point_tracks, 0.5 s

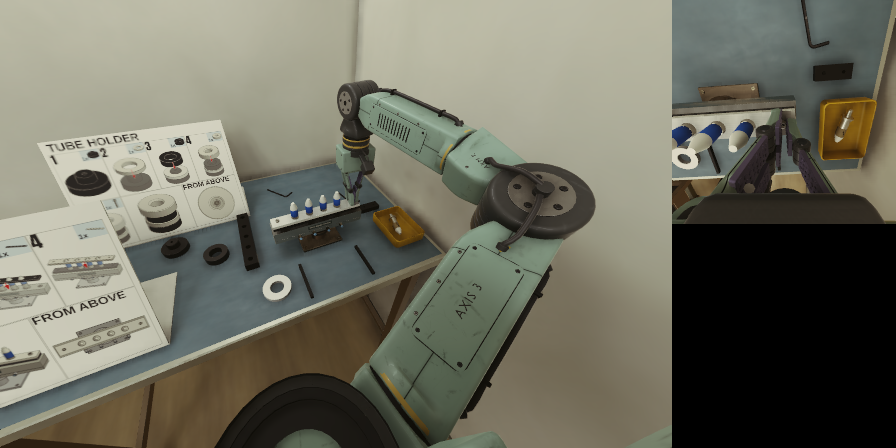R 47 -79 635, 0 73 68, 94 -22 24, 4. Base. Head -16 43. Camera 494, 0 -73 -68
0: (354.1, 155.6, 0.554)
1: (347.7, 196.1, 0.632)
2: (355.6, 194.4, 0.638)
base: (0.000, 0.000, 0.000)
head: (-0.281, 0.749)

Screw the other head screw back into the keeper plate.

0: (354.3, 155.7, 0.553)
1: (349.1, 193.9, 0.640)
2: (354.4, 196.9, 0.630)
